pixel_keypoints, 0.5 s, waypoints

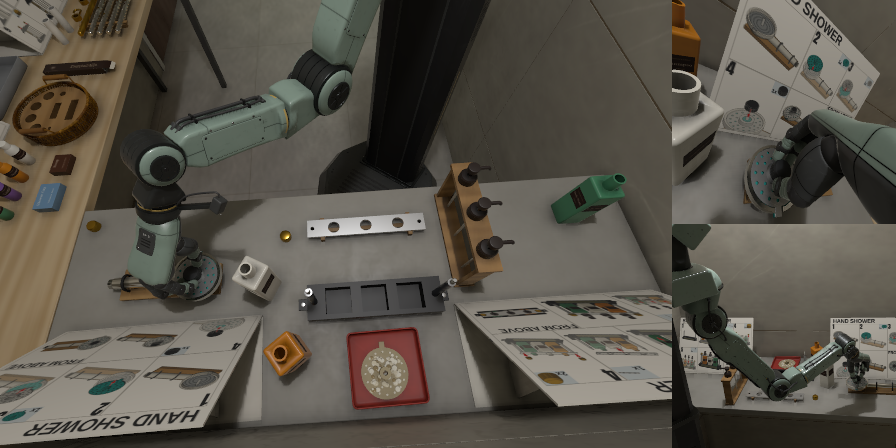R -298 103 615, 3 39 92, -41 84 -35, 23, tips 14 31 148, 33 71 150, 8 77 151, -13 50 71. Base. Camera 1468, -3 -39 -92

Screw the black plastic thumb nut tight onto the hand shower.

R320547499359566492347579507t512534489i495482493m499479490r500501497 B500500500
